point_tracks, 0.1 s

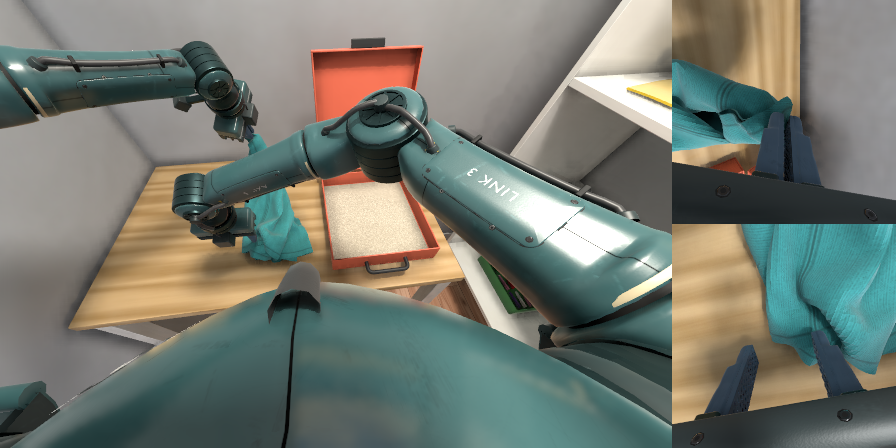R -232 35 547, -6 37 93, 99 -8 10, 50. L -221 -232 566, -7 5 100, 16 -99 6, 3. Base. Camera 533, 0 -60 -80
0: (219.5, 218.2, 0.435)
1: (224.9, 238.5, 0.543)
2: (254.5, 236.0, 0.550)
10: (228.2, 103.4, 0.446)
11: (248.2, 126.7, 0.567)
12: (246.5, 135.6, 0.565)
base: (0.000, 0.000, 0.000)

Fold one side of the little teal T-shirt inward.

0: (222.7, 219.0, 0.446)
1: (228.2, 239.7, 0.553)
2: (257.1, 237.0, 0.560)
10: (228.1, 103.4, 0.446)
11: (248.1, 127.3, 0.566)
12: (246.6, 134.9, 0.565)
